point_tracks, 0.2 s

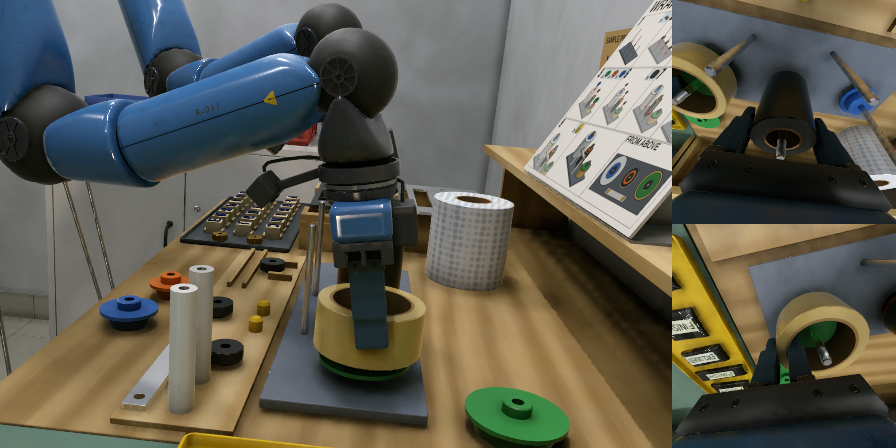R 32 94 573, 8 97 22, 7 -23 97, 17. L 45 10 740, 23 95 21, 7 -23 97, 78. Base. Camera 303, 8 -97 -24
0: (360.4, 197.3, 0.546)
1: (370.1, 336.1, 0.555)
2: (370.7, 320.1, 0.591)
10: (350.1, 130.9, 0.714)
11: (373.9, 222.2, 0.787)
12: (372.7, 243.1, 0.692)
base: (0.000, 0.000, 0.000)

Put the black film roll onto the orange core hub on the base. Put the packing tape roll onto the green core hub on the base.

0: (358.5, 200.1, 0.547)
1: (368.6, 334.7, 0.564)
2: (369.0, 326.0, 0.583)
10: (349.6, 133.5, 0.715)
11: (373.6, 225.5, 0.783)
12: (372.4, 244.5, 0.697)
